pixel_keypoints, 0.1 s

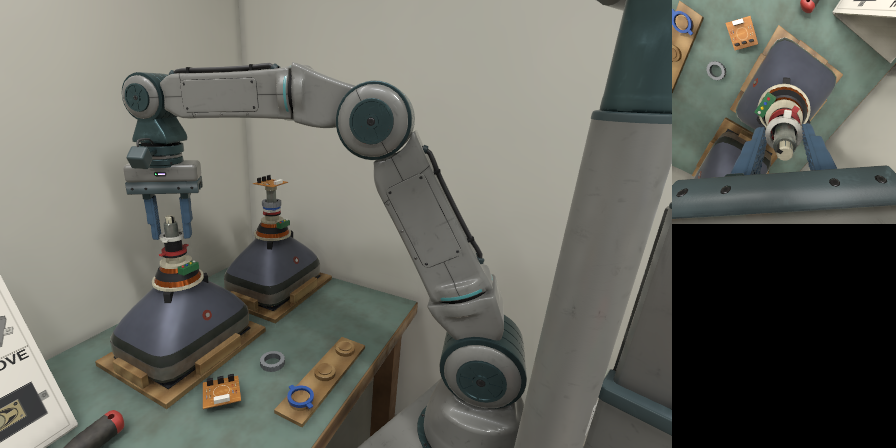R -288 12 670, -2 94 33, -99 4 -16, 41. Camera 1247, 2 -94 -33

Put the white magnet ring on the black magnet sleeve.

R327411502352510501320512502
